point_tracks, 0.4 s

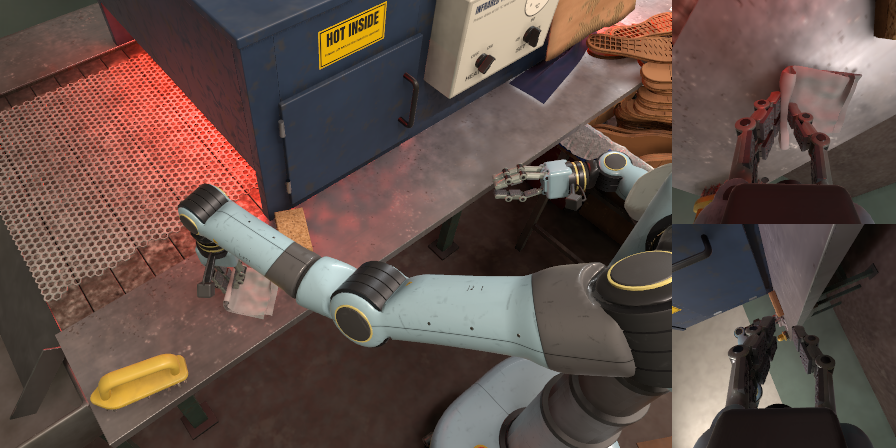R 349 -78 1154, -97 14 19, 23 78 58, 20. L -203 115 1043, 3 60 80, 99 9 -10, 3. Camera 934, 0 -59 -81
0: (555.4, 178.5, 1.131)
1: (496.4, 179.3, 1.143)
2: (497.3, 194.4, 1.166)
10: (218.4, 247.1, 0.947)
11: (236.9, 282.3, 1.042)
12: (225.3, 281.1, 1.044)

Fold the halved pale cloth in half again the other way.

0: (555.4, 178.5, 1.131)
1: (496.5, 179.3, 1.143)
2: (497.4, 194.4, 1.166)
10: (212.8, 251.4, 0.942)
11: (231.4, 283.3, 1.041)
12: (218.1, 285.3, 1.038)
